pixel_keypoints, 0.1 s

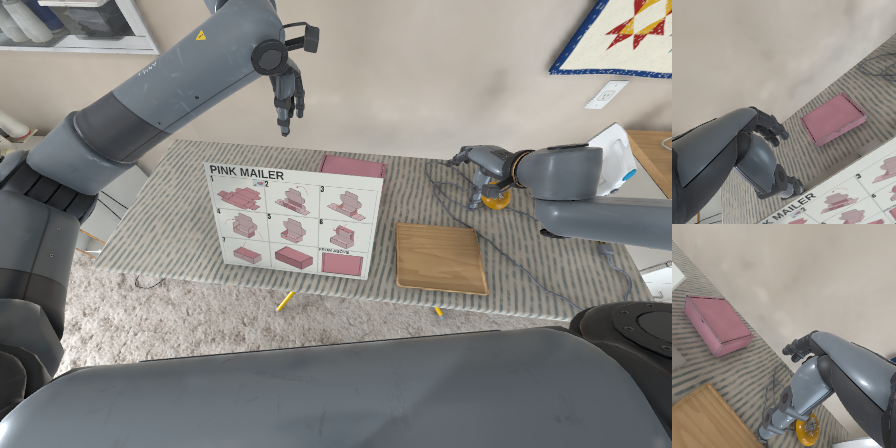R 298 -97 575, -1 38 93, -16 -91 37, 96, tips 17 -13 122, 29 106 123, 6 107 125, -18 107 121. L -93 -214 499, -2 68 74, -12 73 -67, 63, tips 16 -7 124, 27 -86 125, 6 -86 125, -16 -87 121. Base. Head -5 59. Camera 1591, 0 -51 -86

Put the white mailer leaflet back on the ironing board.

R656386500t500500500i500500500m500499500r500500500 L445233496446360475459323515t500518499i501487501m500483500r499486500 B500500500 E500499
